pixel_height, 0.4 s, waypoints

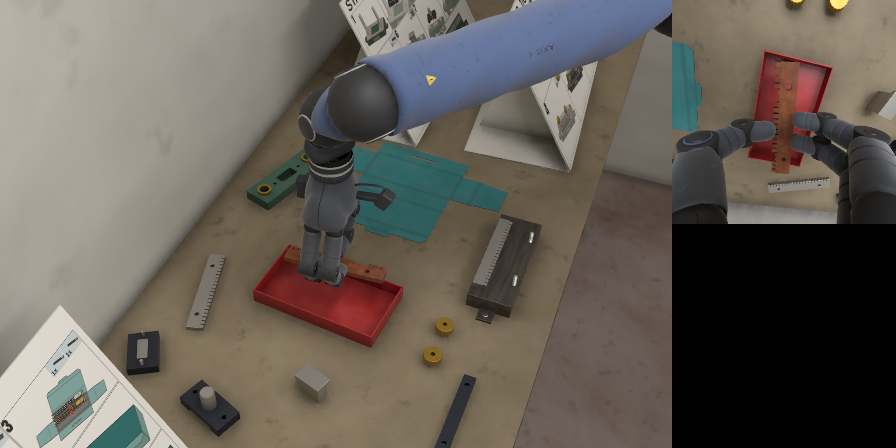R -13 905 862, 1 100 0, -32 0 -95, 18, tips 0 -22 159, 15 19 160, -15 19 160. Base. Camera 987, -1 69 72, 100 1 0

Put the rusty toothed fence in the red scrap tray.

R326275056500517501486t500514491i500490496m500490495 B500500500
